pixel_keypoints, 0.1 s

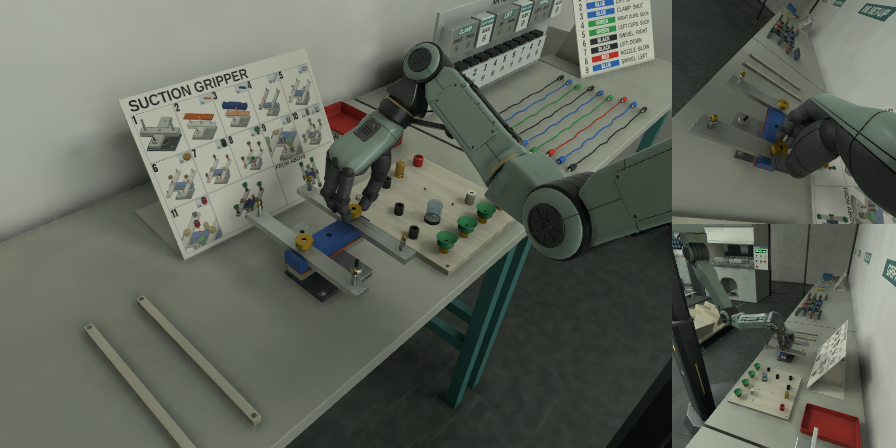R 32 -33 942, -12 77 63, -84 26 -48, 23, tips 20 35 149, 31 78 151, 8 76 150, -13 48 80. Base. Camera 669, 6 -78 -62

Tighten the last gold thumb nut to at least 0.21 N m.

R527384499524469494511474503t500505499i499496498m500498499r500500499 B500500500
